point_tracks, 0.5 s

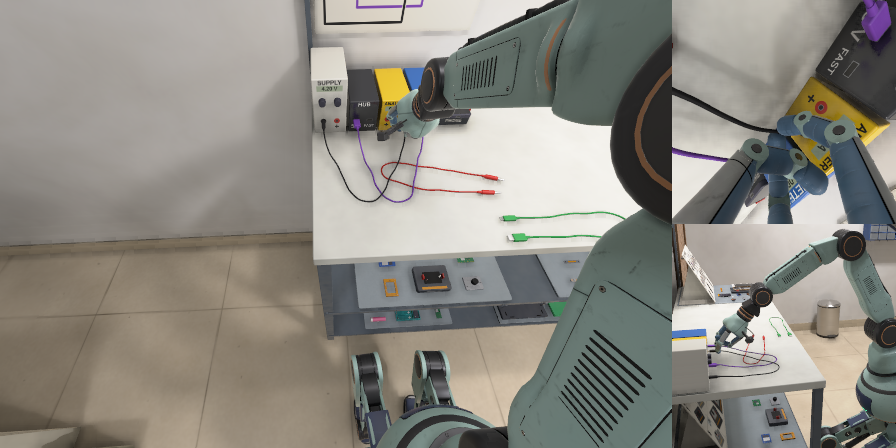R 167 -240 653, -4 -11 99, -4 -99 -11, 15, tips 0 28 100, 9 -4 140, -8 -4 140. Base. Camera 451, 0 -55 -84
0: (420.1, 110.2, 0.534)
1: (402.9, 132.8, 0.655)
2: (402.7, 118.2, 0.651)
3: (0.000, 0.028, 0.100)
4: (0.009, -0.004, 0.140)
5: (-0.008, -0.004, 0.140)
base: (0.000, 0.000, 0.000)

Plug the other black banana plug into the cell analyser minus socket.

0: (418.9, 104.8, 0.541)
1: (401.9, 125.2, 0.661)
2: (401.8, 115.7, 0.658)
4: (-0.005, -0.002, 0.134)
5: (0.006, -0.003, 0.133)
